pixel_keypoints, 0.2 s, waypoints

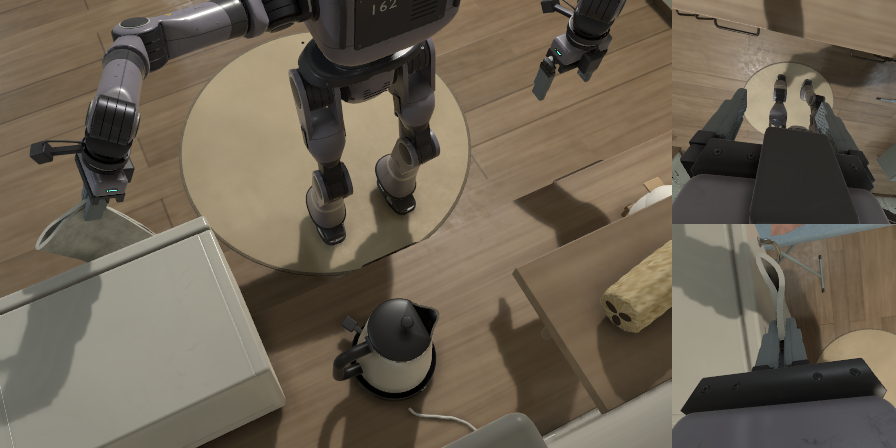R -406 -25 1020, -42 60 68, -46 -79 41, 9. L 439 -275 1189, 2 44 90, -91 39 -17, 94. Camera 2121, -2 -44 -90

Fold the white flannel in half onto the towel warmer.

R255437492244513494239495491 L745222500
